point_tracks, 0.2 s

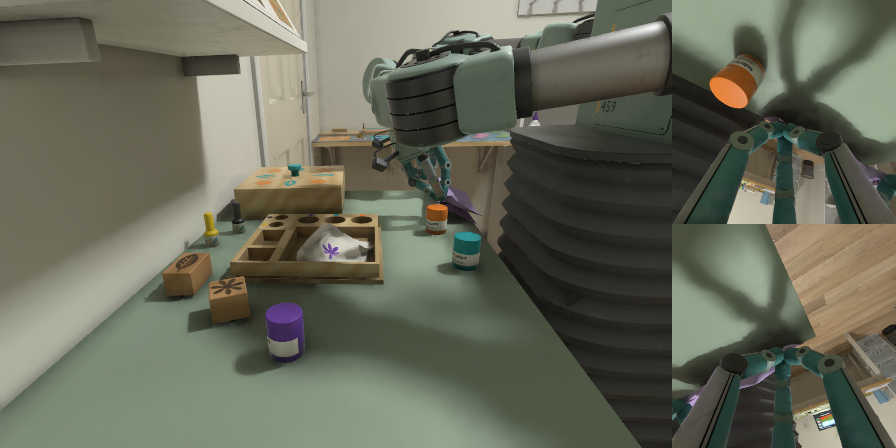R 224 -127 908, 48 83 26, 80 -54 25, 0, tips 0 -8 145, 6 4 145, -5 1 143. L 208 -63 737, 48 84 26, -70 20 68, 0, tips 0 7 147, 7 -3 148, -6 -2 145. Base. Camera 261, -3 -94 -35
0: (404.4, 128.3, 0.876)
1: (422.4, 174.0, 0.905)
2: (428.4, 169.9, 0.910)
3: (0.000, -0.008, 0.145)
4: (0.006, 0.004, 0.145)
5: (-0.005, 0.001, 0.143)
10: (412.4, 138.2, 0.706)
11: (433.6, 192.8, 0.744)
12: (442.5, 190.3, 0.730)
13: (0.000, 0.007, 0.147)
14: (0.007, -0.003, 0.148)
15: (-0.006, -0.002, 0.145)
base: (0.000, 0.000, 0.000)

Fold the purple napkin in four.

0: (386.5, 130.6, 0.882)
1: (404.7, 176.1, 0.911)
2: (410.7, 172.0, 0.916)
3: (0.000, -0.001, 0.141)
4: (-0.004, -0.002, 0.138)
5: (0.003, -0.002, 0.139)
10: (391.0, 141.3, 0.713)
11: (412.7, 195.3, 0.751)
12: (421.2, 192.9, 0.738)
13: (0.000, -0.005, 0.140)
14: (-0.010, 0.006, 0.137)
15: (0.007, 0.004, 0.137)
